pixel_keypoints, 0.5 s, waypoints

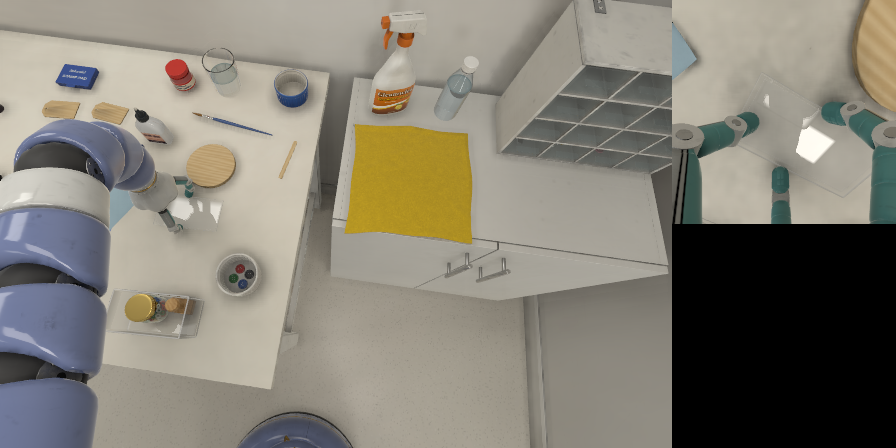R -379 -36 730, -10 31 95, 99 13 6, 68, tips 0 -33 145, 42 21 146, -42 20 146. Camera 710, 2 -31 -95

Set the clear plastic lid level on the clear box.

R310437469318467474350474473t500499500i489497499m514496499
